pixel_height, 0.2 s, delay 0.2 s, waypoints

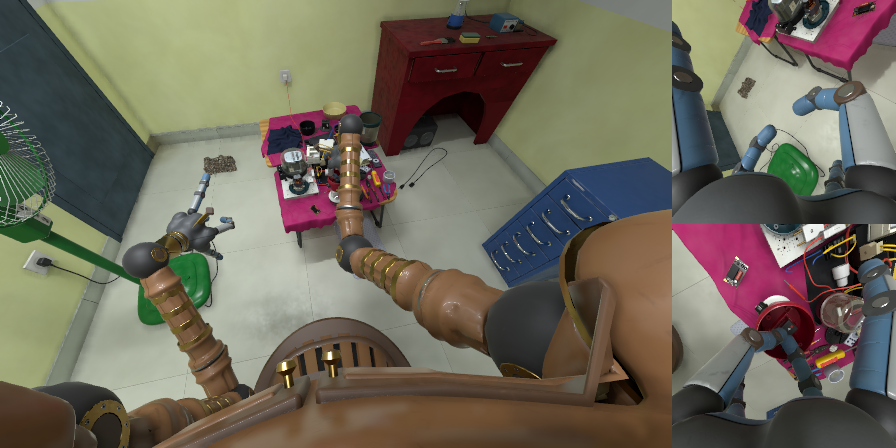R 16 709 727, -12 97 19, 85 0 52, 0, tips 0 -7 179, 123 0 173, 0 7 179, -121 0 175. L -411 629 445, 6 57 82, 100 0 -7, 40, tips 0 30 163, 144 0 160, 0 -30 163, -144 0 159. Camera 872, 0 83 56, 100 0 0

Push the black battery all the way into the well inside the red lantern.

R339173184500500500501t500512493i493500503m500482489r505500502 L224215236500500500501t500501500i503500497m500500500r498500498
